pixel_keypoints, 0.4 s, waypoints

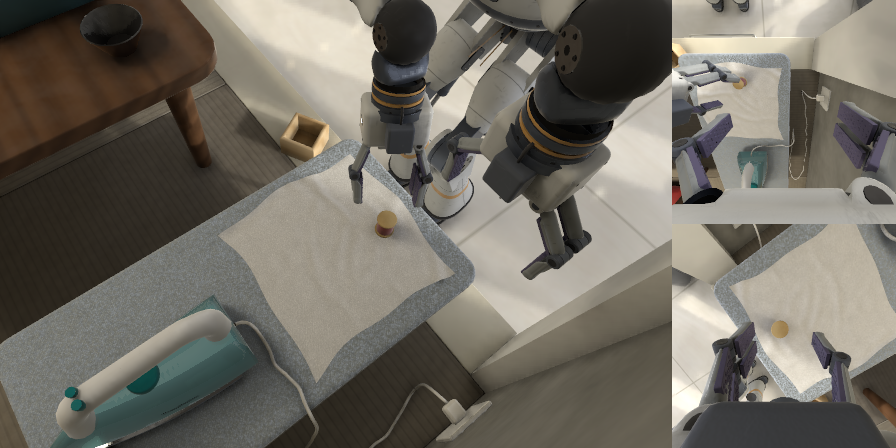R 74 -48 672, 0 70 71, -100 4 -5, 72. L 167 -7 497, -4 45 89, 60 72 -34, 120. Camera 879, 4 -45 -89

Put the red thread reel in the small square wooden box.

R564357508586460505526469500 L702391499703563500610422499
